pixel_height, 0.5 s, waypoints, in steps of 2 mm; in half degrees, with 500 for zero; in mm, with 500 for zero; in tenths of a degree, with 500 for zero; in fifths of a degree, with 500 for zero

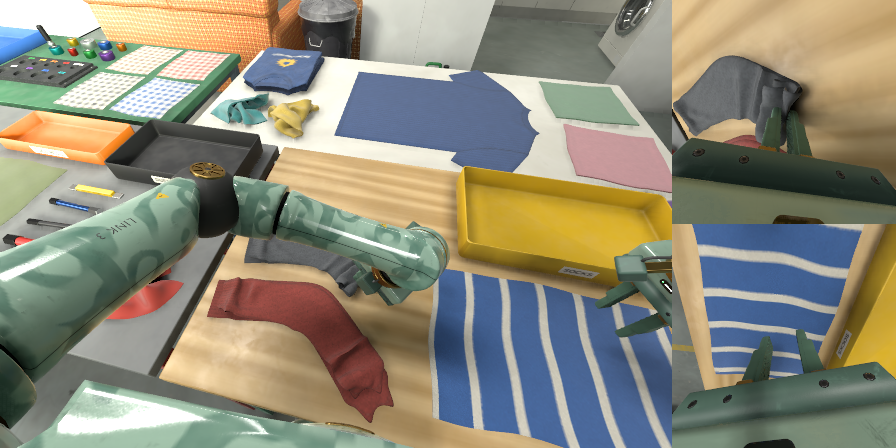R 421 424 156, 0 100 0, -14 0 99, 33. L 54 535 274, -28 91 31, 62 41 -66, 10. Base. Head 10 52. Camera 1405, 0 79 62, 100 0 0

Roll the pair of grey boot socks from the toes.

R616315491500500500500 L360277436497500498496 B500500500
